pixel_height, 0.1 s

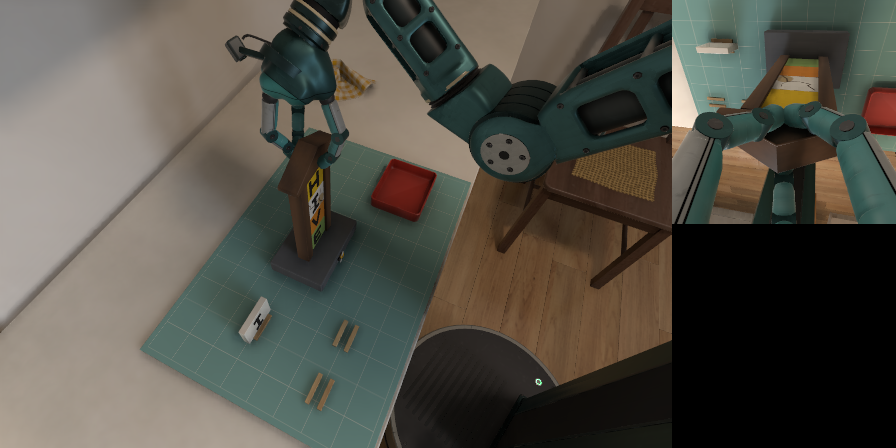R -53 388 390, -8 98 -15, 82 15 55, 20, tips 0 -8 151, 6 4 152, -34 20 152. Camera 664, 0 83 56, 100 -1 0

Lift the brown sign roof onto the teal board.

R300146288500500500485t500508495i487494492m517490494
